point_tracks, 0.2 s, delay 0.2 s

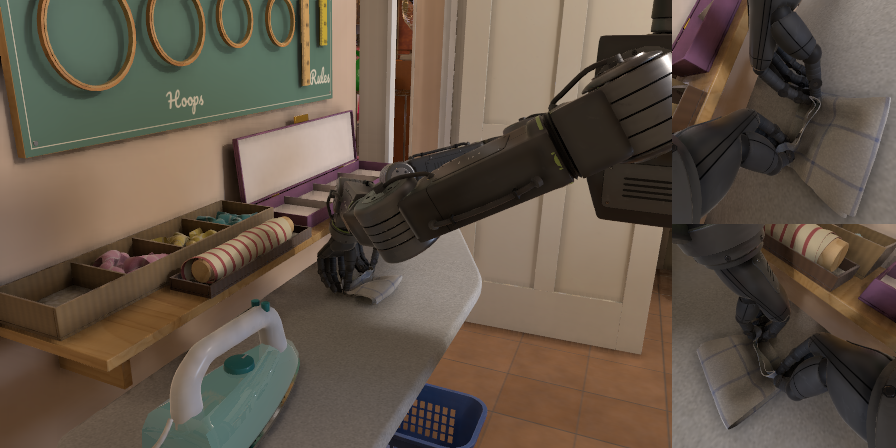R 72 94 1220, 21 97 -12, -96 23 14, 0, tips 14 38 102, 16 49 105, 3 49 105, -10 44 102, -24 45 92. L 18 125 1160, 10 99 4, 44 0 -90, 0, tips 14 -38 102, 18 -48 106, 4 -46 104, -11 -42 102, -23 -44 92. Base. Camera 1366, 0 -95 -30
0: (357.0, 212.2, 1.234)
1: (373.9, 266.6, 1.219)
2: (364.6, 268.7, 1.222)
3: (0.014, 0.038, 0.102)
4: (0.016, 0.049, 0.105)
5: (0.003, 0.049, 0.105)
6: (-0.010, 0.044, 0.102)
7: (-0.024, 0.045, 0.092)
10: (338.5, 225.8, 1.155)
11: (346.5, 286.1, 1.151)
12: (342.0, 285.1, 1.169)
13: (0.014, -0.038, 0.102)
14: (0.018, -0.048, 0.106)
15: (0.004, -0.046, 0.104)
16: (-0.011, -0.042, 0.102)
17: (-0.023, -0.044, 0.092)
base: (0.000, 0.000, 0.000)

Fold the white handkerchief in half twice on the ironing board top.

0: (360.7, 211.9, 1.232)
1: (375.9, 267.2, 1.220)
2: (361.0, 269.2, 1.226)
3: (0.012, 0.026, 0.104)
4: (0.018, 0.051, 0.105)
5: (0.003, 0.051, 0.105)
6: (-0.010, 0.052, 0.102)
7: (-0.024, 0.053, 0.092)
10: (338.2, 225.6, 1.155)
11: (346.2, 285.9, 1.151)
12: (341.7, 285.0, 1.169)
13: (0.015, -0.053, 0.095)
14: (0.017, -0.036, 0.101)
15: (0.003, -0.042, 0.103)
17: (-0.024, -0.044, 0.092)
